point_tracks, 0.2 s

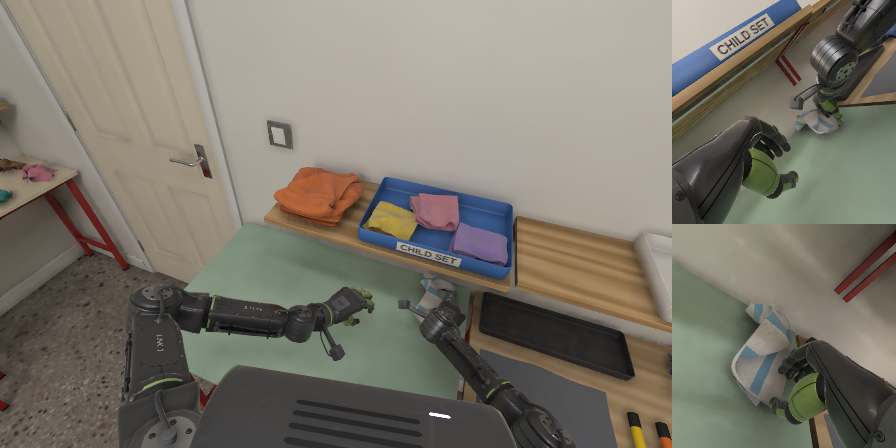R 320 306 1000, 11 65 75, 62 -64 46, 35, tips 15 22 124, 21 72 125, 4 72 125, -13 73 122, -27 75 109. L 72 248 893, 36 46 81, -70 71 -9, 30, tips 15 -24 124, 21 -69 125, 4 -69 125, -12 -70 122, -28 -72 109. Base. Camera 923, 0 -75 -67
0: (445.1, 304.9, 0.909)
1: (435.1, 329.9, 0.987)
2: (443.6, 315.8, 1.013)
3: (0.015, 0.022, 0.124)
4: (0.021, 0.072, 0.125)
5: (0.004, 0.072, 0.125)
6: (-0.013, 0.073, 0.122)
7: (-0.027, 0.075, 0.109)
10: (346.5, 302.0, 0.796)
11: (354.9, 320.4, 0.890)
12: (367.5, 307.0, 0.895)
13: (0.015, -0.024, 0.124)
14: (0.021, -0.069, 0.125)
15: (0.004, -0.069, 0.125)
16: (-0.012, -0.070, 0.122)
17: (-0.028, -0.072, 0.109)
base: (0.000, 0.000, 0.000)

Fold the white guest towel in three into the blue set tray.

0: (444.8, 305.4, 0.912)
1: (434.9, 330.3, 0.990)
2: (443.4, 316.3, 1.015)
4: (0.021, 0.072, 0.126)
10: (346.5, 301.9, 0.796)
11: (354.9, 320.3, 0.891)
12: (367.5, 307.0, 0.895)
13: (0.015, -0.024, 0.125)
